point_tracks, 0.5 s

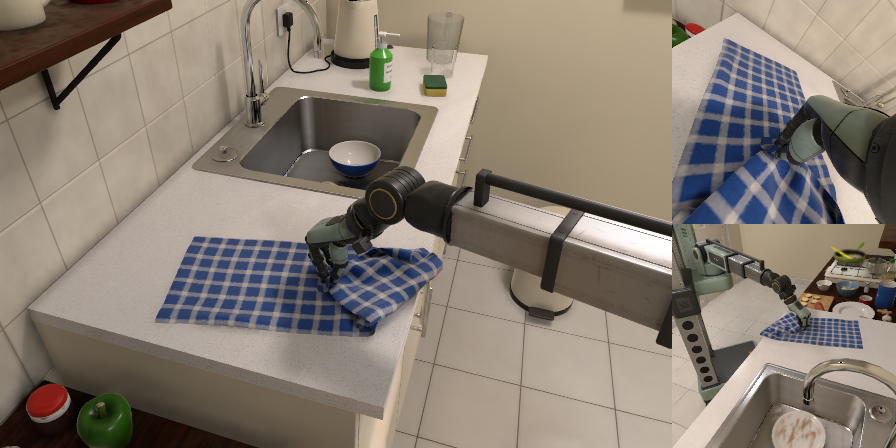R -15 90 943, -1 80 60, -84 -33 43, 0, tips 13 36 125, 22 49 125, 6 51 125, -13 48 122. Camera 1564, 0 -80 -60
0: (326.6, 219.5, 0.871)
1: (331.4, 276.5, 0.939)
2: (321.9, 272.2, 0.947)
3: (0.013, 0.036, 0.125)
4: (0.022, 0.049, 0.125)
5: (0.006, 0.051, 0.125)
6: (-0.013, 0.048, 0.122)

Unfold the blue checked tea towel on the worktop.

0: (298.4, 216.0, 0.882)
1: (305.1, 272.7, 0.950)
2: (295.9, 268.5, 0.959)
3: (0.020, 0.075, 0.106)
4: (0.018, 0.028, 0.115)
5: (0.005, 0.041, 0.120)
6: (-0.013, 0.047, 0.121)
